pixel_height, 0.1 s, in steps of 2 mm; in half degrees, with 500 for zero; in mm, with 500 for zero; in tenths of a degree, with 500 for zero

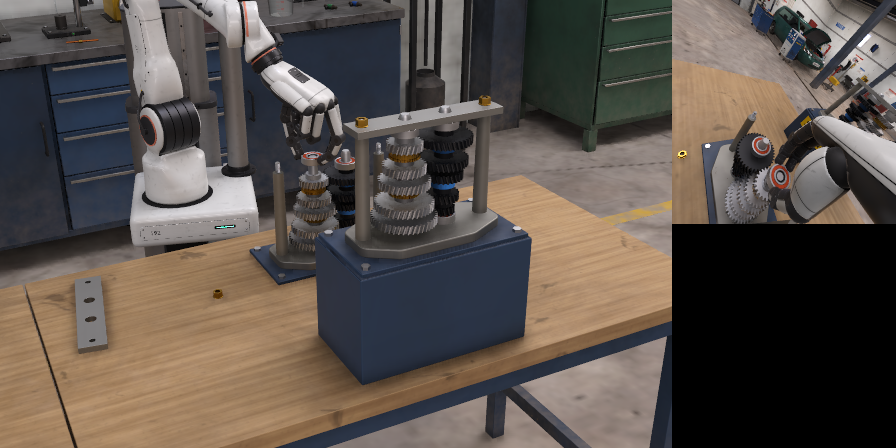R -64 638 1704, 0 100 0, 91 0 -41, 36, tips 21 36 176, 34 94 178, 8 94 178, -14 61 79, -31 59 72. Base. Camera 1676, -1 43 91, 100 2 0

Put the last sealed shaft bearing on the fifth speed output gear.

R311154517500500500485t503526493i497486496m500487495r500500500l501500500 B500500500
